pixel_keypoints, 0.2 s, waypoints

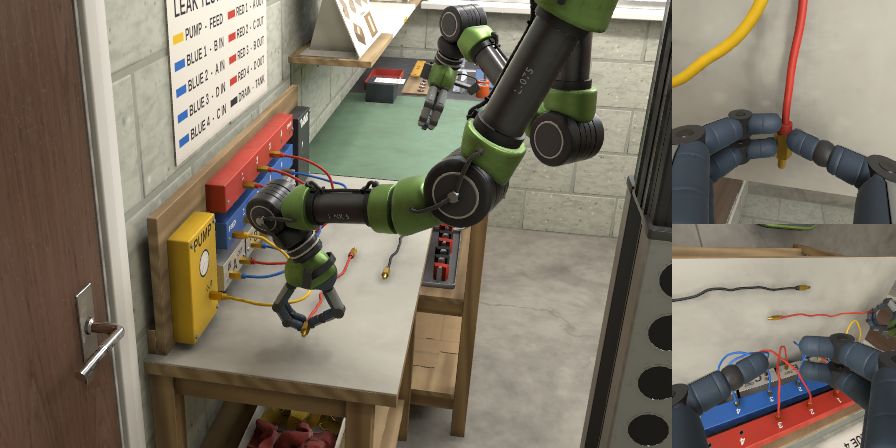R 192 -207 1677, -32 94 6, -3 6 -100, 24, tips 0 -21 129, 12 20 131, -12 20 130. L -53 184 1377, -8 91 41, 98 14 -11, 4, tips 0 10 126, 12 -10 130, -12 -12 131. Base. Camera 1614, 2 -92 -40

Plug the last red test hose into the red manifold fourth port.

R605278500586357502588355498t500500500i500501500m500500500 L474561500475651500465648499t500491495i500509494m500510494 B500500500
